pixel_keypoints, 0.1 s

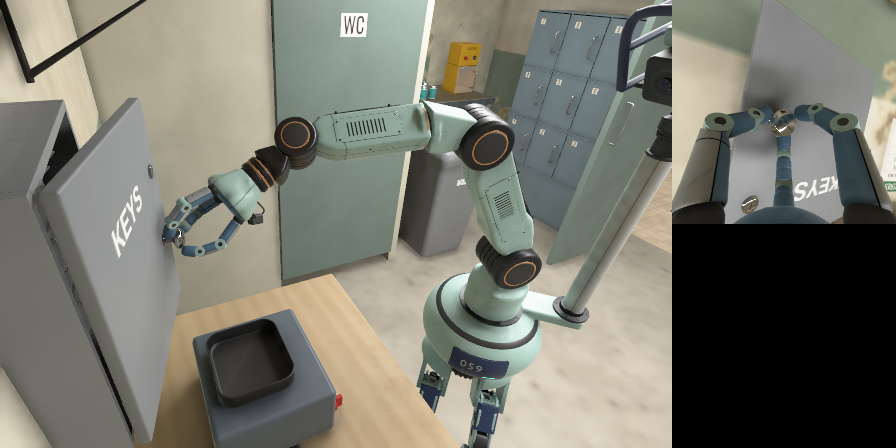R -254 22 630, -73 65 -20, 46 26 -85, 30, tips 0 -23 146, 20 11 147, -20 11 146. Camera 1707, 5 -85 -53

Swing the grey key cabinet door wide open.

R430454478372516490373526508t500513495i484491492m517491491
